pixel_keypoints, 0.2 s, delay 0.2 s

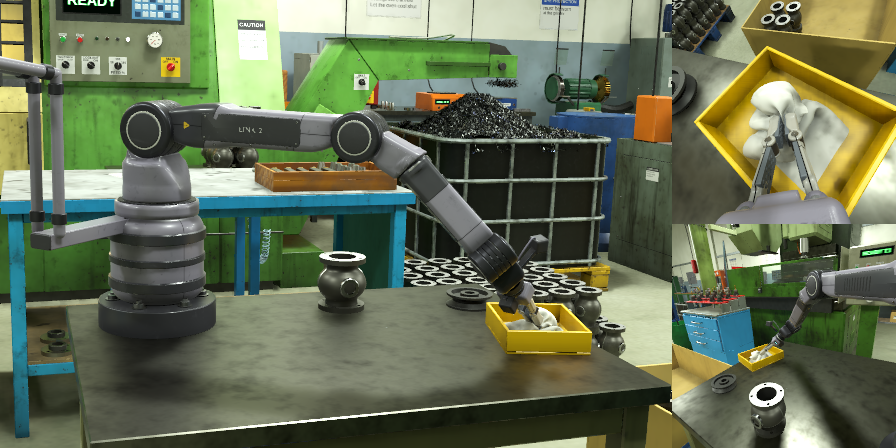R 337 158 1616, 46 53 71, 78 13 -61, 3. Camera 1274, 3 -98 -18

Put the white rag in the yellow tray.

R671585500679631506709641493
